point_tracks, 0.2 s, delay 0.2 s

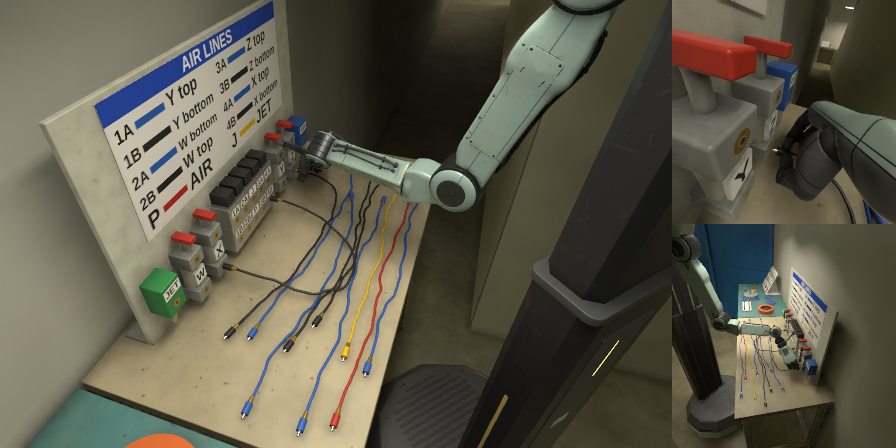R -102 -148 1277, -40 54 74, 30 -69 66, 0, tips 19 45 128, 25 70 130, 8 55 75, -14 52 68. Base. Camera 762, 0 -76 -66
0: (315.3, 146.0, 1.188)
1: (299.5, 175.2, 1.270)
2: (301.9, 171.1, 1.283)
3: (0.019, 0.045, 0.128)
4: (0.025, 0.070, 0.130)
5: (0.008, 0.055, 0.075)
6: (-0.014, 0.052, 0.068)
base: (0.000, 0.000, 0.000)

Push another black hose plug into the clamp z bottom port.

0: (313.1, 145.5, 1.191)
1: (296.7, 174.4, 1.273)
2: (299.0, 170.3, 1.286)
3: (0.024, 0.055, 0.124)
4: (0.026, 0.061, 0.126)
5: (0.008, 0.055, 0.074)
6: (-0.015, 0.052, 0.067)
